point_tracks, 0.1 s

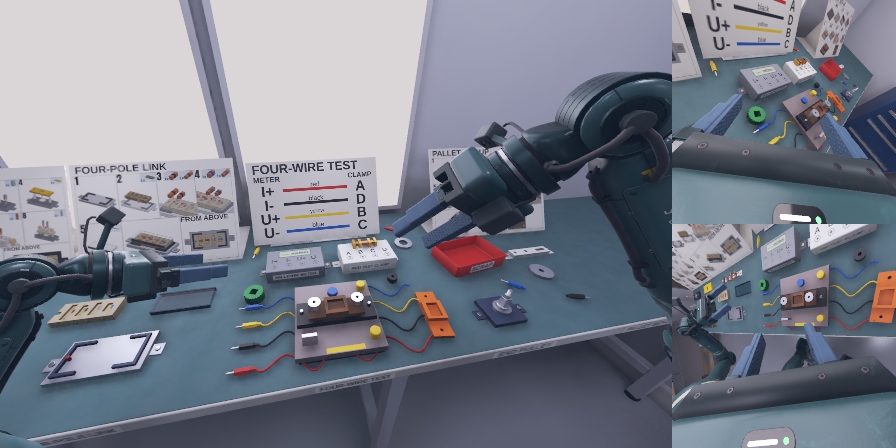R 115 13 334, -58 51 63, 81 29 51, 55. L -242 76 445, 67 3 74, 74 7 -67, 110. Base. Camera 458, 0 -86 -51
0: (504.4, 178.7, 0.259)
1: (398.6, 225.0, 0.315)
2: (432.5, 239.3, 0.354)
10: (120.0, 271.2, 0.356)
11: (220.2, 270.7, 0.401)
12: (194.2, 257.5, 0.489)
base: (0.000, 0.000, 0.000)

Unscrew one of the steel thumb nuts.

0: (462.0, 183.2, 0.285)
1: (377.6, 233.0, 0.342)
2: (411.4, 253.2, 0.358)
10: (119.8, 271.2, 0.356)
11: (220.0, 270.7, 0.401)
12: (194.2, 257.5, 0.489)
